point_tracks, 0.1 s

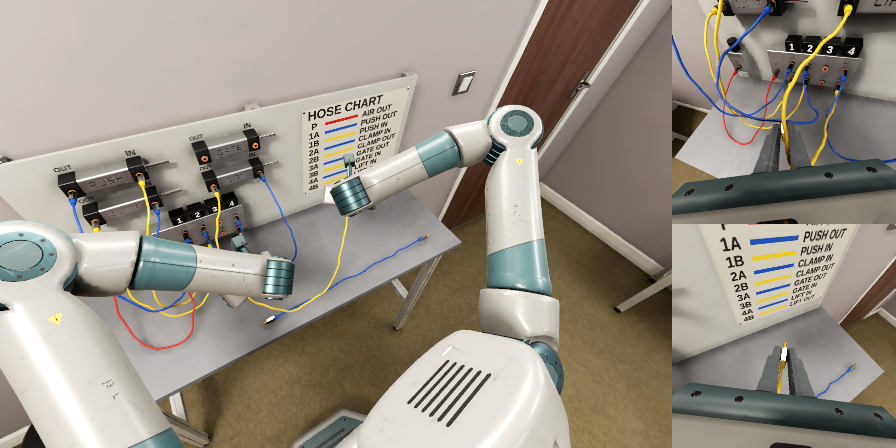R 38 -74 903, 3 -6 100, 99 12 -2, 14. L -277 137 778, -63 14 77, 57 -59 57, 14. Base. Camera 868, 6 -65 -75
0: (348.7, 196.8, 0.783)
1: (342.2, 197.0, 0.903)
2: (353.9, 198.3, 0.903)
10: (244.0, 277.3, 0.686)
11: (230.1, 272.8, 0.788)
12: (219.6, 282.3, 0.768)
base: (0.000, 0.000, 0.000)

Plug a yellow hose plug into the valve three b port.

0: (336.6, 184.1, 0.744)
1: (327.7, 186.3, 0.861)
2: (334.9, 186.2, 0.864)
10: (244.1, 260.5, 0.678)
11: (235.9, 255.0, 0.786)
12: (226.0, 261.0, 0.773)
